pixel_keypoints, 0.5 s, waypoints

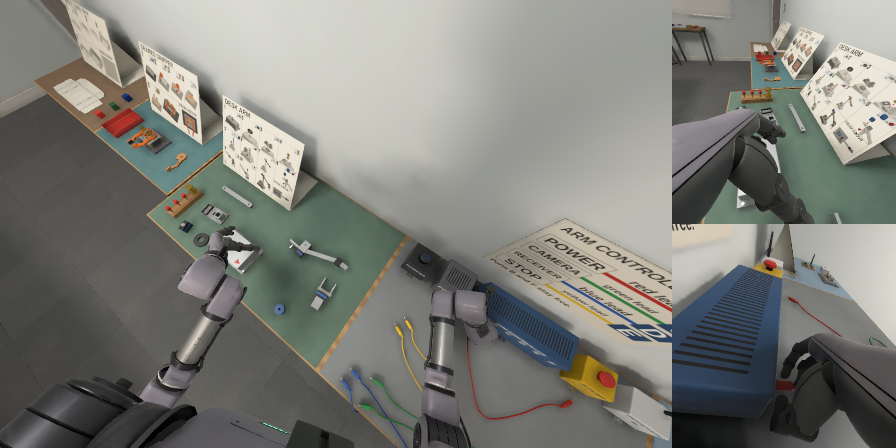R 463 329 754, 17 20 97, 56 78 -26, 11, tips 15 28 108, 23 65 110, 5 43 74, -11 40 66, -27 38 59. L -293 48 705, 43 -7 90, 82 44 -36, 96, tips 15 12 123, 26 -105 124, 5 -106 125, -16 -106 122, -40 -102 103. Base. Head 17 66. Camera 1655, 0 -41 -91

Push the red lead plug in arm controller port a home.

R653658500633640498638648502t500505500i499491500m500500500r500500500l500501499 Lt500500500 B500500500
